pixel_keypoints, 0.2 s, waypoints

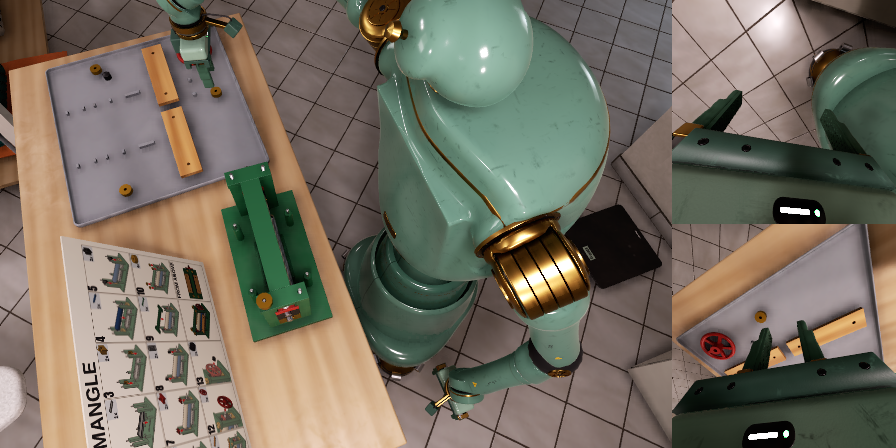R -277 -325 994, 0 42 91, 11 90 -42, 37. L 303 467 1264, -1 42 91, -35 -85 39, 110. Base. Camera 1765, 1 -42 -91

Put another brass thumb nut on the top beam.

R358205548370256542375282545 L619744500 B500500500
